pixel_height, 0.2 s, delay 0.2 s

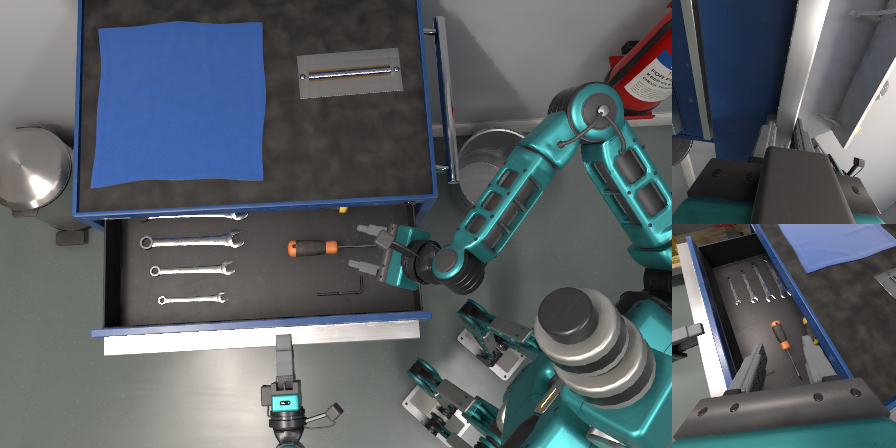R 50 1062 172, -63 73 27, 24 -16 96, 51. L -93 1187 15, -6 0 100, 0 -100 0, 24. Camera 1284, 0 98 20, 100 0 0

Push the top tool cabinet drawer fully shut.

R362246221500500500500 L282292100500500500476
